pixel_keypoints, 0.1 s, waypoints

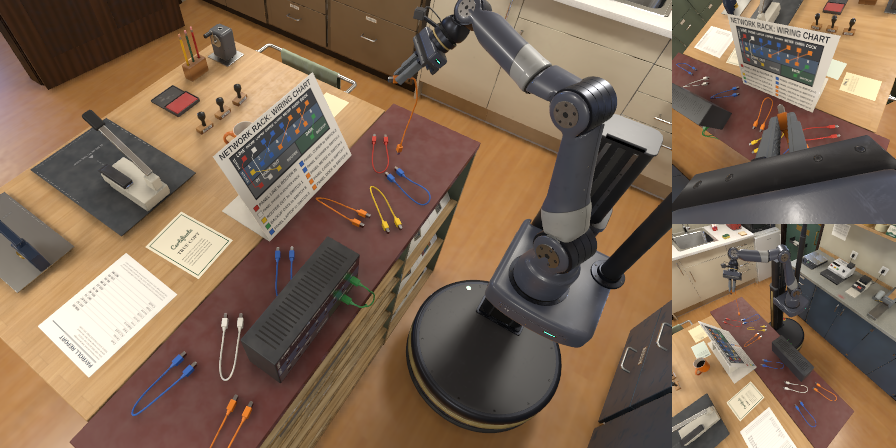R 166 -381 1187, -67 48 57, -9 -81 57, 13. Base. Camera 2005, 0 -58 -82

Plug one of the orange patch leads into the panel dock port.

R600230500564283503562275497 B500500500
